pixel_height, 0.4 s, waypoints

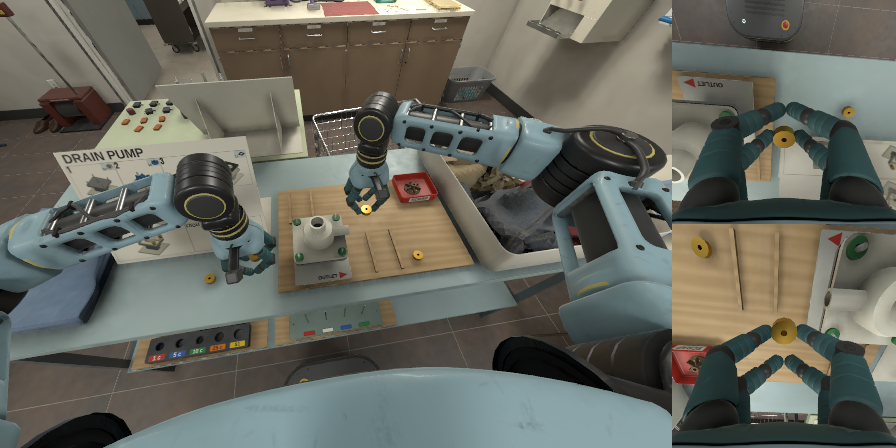R 72 432 372, 1 100 -1, -98 1 -21, 22, tips 19 -19 131, 19 19 132, -19 8 128, -19 -8 128. L -170 431 207, 0 100 0, -98 0 -22, 0, tips 19 10 128, 19 -6 126, -19 -18 131, -19 19 131. Base. Head -9 54. Camera 582, 0 82 58, 100 0 0

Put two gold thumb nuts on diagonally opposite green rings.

R335199149501496501484t500512496i500481493m500494497r500506497 L294253152500496500500t500500500i500501499m500515494r500485494 B500500500
